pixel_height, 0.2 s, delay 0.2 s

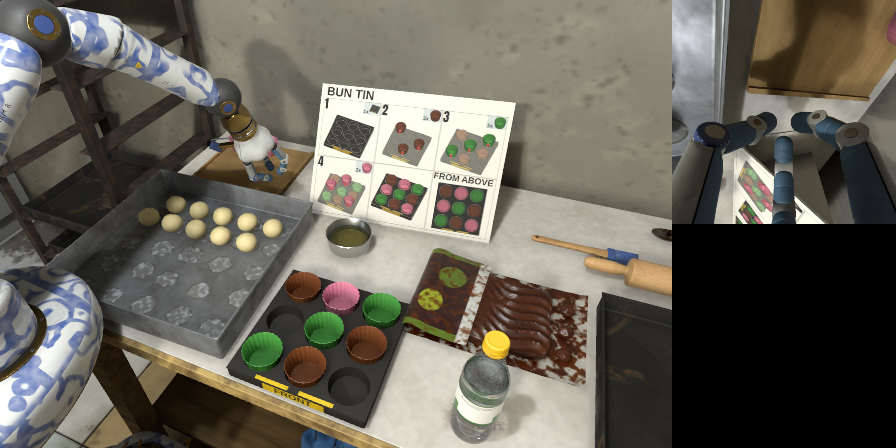R -168 619 938, 25 91 34, 53 -42 73, 16, tips 0 -16 147, 14 8 147, -14 8 147. Base. Camera 706, -2 64 77, 100 3 0

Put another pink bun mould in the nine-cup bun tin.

R262149088506484496501t500499500i499500500m500500500 B500500500
